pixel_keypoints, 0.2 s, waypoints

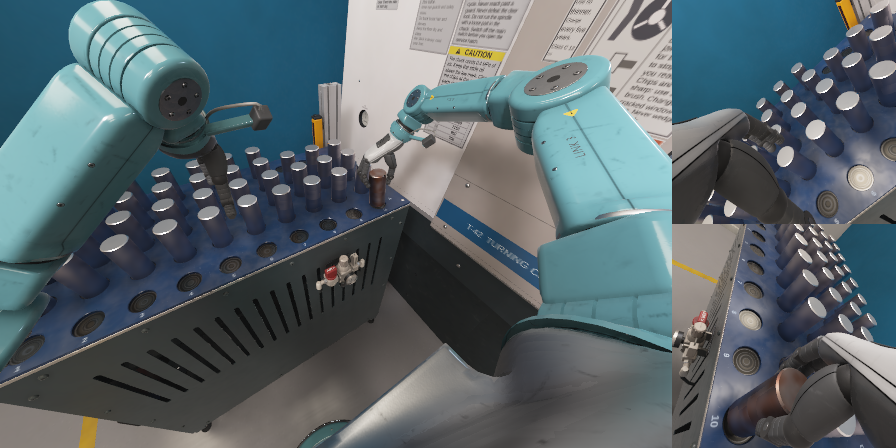R 124 -128 668, 11 71 70, -99 6 9, 42, tips 16 18 125, 24 75 125, 5 75 126. L -199 -55 394, 0 72 69, 52 59 -62, 96, tips 15 12 123, 21 -106 124, 4 -106 125. Camera 1404, 0 -72 -69

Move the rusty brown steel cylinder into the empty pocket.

R543374497550431499534433497t503534490i498483496m500482494 L356347497394479498381429498
